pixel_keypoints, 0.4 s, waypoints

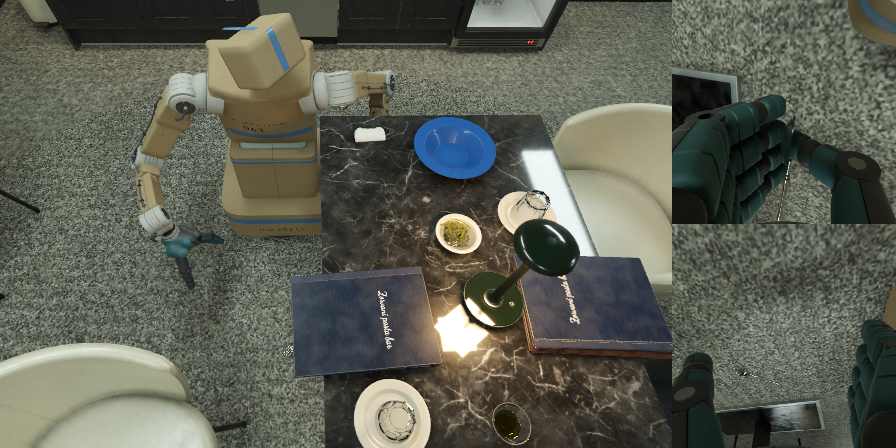R -502 134 1478, 28 56 78, 22 -83 52, 156, tips 0 -96 181, 43 93 184, 14 93 184, -14 93 184, -43 93 184. L 122 -27 1678, 1 77 64, -12 -63 77, 0, tips 0 11 176, 43 -8 182, 14 -8 182, -14 -8 182, -43 -8 182. Camera 1630, 2 -51 -86

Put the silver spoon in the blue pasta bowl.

R345526496t500500500i500500500m500500500r500500500l500500500 L532415542530452531530455530t500490495i500506498m500504498r500505498l500505498
